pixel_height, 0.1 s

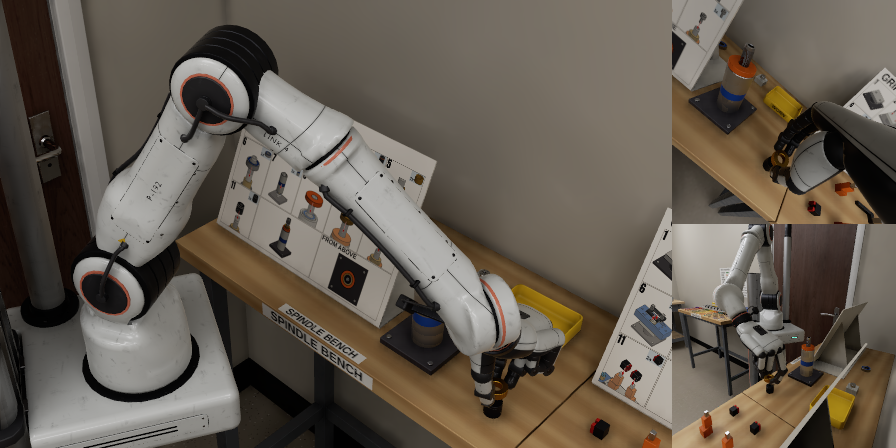R 244 1014 975, 2 100 3, 58 -3 81, 26, tips 21 40 177, 34 87 178, 9 88 178, -14 61 80, -31 59 73. Base. Camera 1078, 0 60 80, 100 -1 0

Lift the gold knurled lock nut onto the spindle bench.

R495385056500500500485t502517496i498490497m500494498r500500500l501500500 B500500500
